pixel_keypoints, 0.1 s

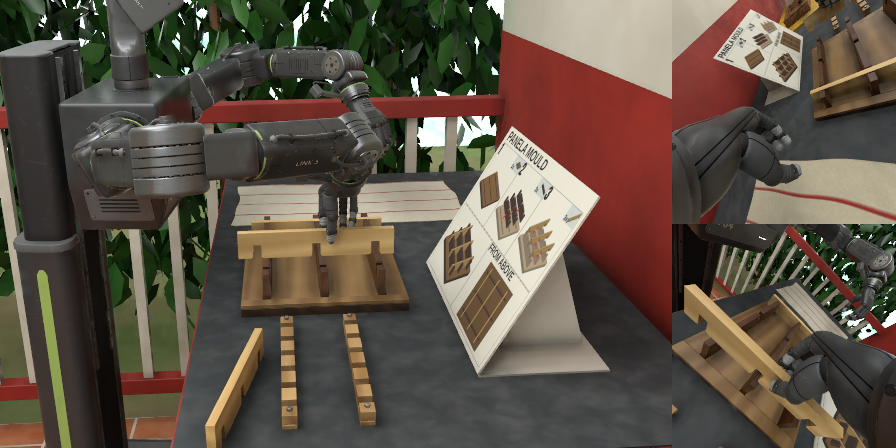R -10 17 1324, -3 95 33, -19 -32 93, 7, tips 14 28 104, 19 48 106, 4 48 105, -11 46 102, -23 44 91. L 65 -151 1736, 2 94 34, -60 -26 75, 28, tips 12 -19 105, 18 -59 106, 3 -60 105, -10 -60 102, -23 -61 92. Base. Camera 1392, -1 -94 -34

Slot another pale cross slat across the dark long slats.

R496397538495502540492496534t500516495i499491497m500497499r501499500l500499500 L529311500523392499535397501t500500500i500500500m500500500r500500500l500500500 B500500500
